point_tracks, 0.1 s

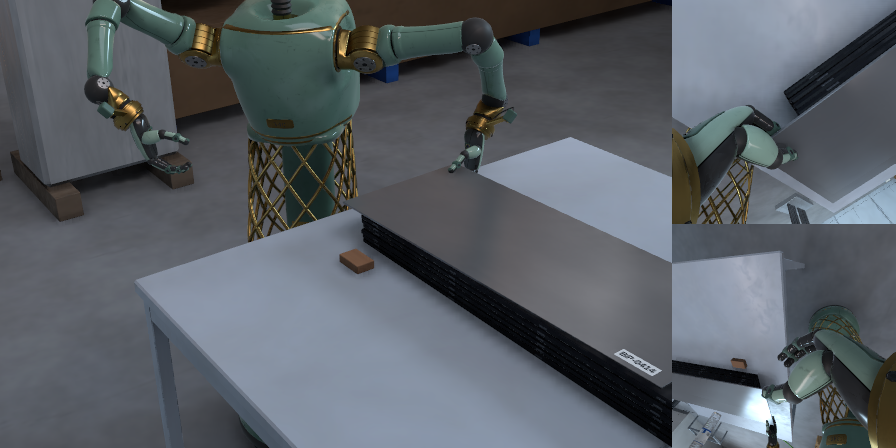R -291 -134 1825, 96 19 -20, -6 85 52, 40, tips 13 13 105, 18 65 105, 4 66 106. L 249 -108 2034, -68 45 -58, -12 -85 -52, 0, tips 12 -32 104, 17 -43 105, 4 -43 105. Camera 904, -4 -89 -45
0: (125.0, 142.2, 1.850)
1: (182.2, 139.0, 1.810)
2: (183.0, 166.8, 1.841)
3: (0.013, 0.013, 0.105)
4: (0.018, 0.065, 0.105)
5: (0.004, 0.066, 0.106)
10: (485.2, 149.1, 2.103)
11: (451.8, 167.9, 2.029)
12: (452.3, 176.1, 2.039)
13: (0.012, -0.032, 0.104)
14: (0.017, -0.043, 0.105)
15: (0.004, -0.043, 0.105)

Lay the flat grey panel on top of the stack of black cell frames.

0: (126.0, 141.7, 1.849)
1: (183.3, 138.6, 1.809)
2: (184.0, 166.5, 1.841)
4: (0.018, 0.065, 0.106)
10: (485.8, 149.1, 2.104)
11: (452.4, 167.8, 2.029)
12: (453.1, 176.8, 2.041)
13: (0.012, -0.031, 0.103)
14: (0.017, -0.047, 0.105)
15: (0.003, -0.047, 0.105)
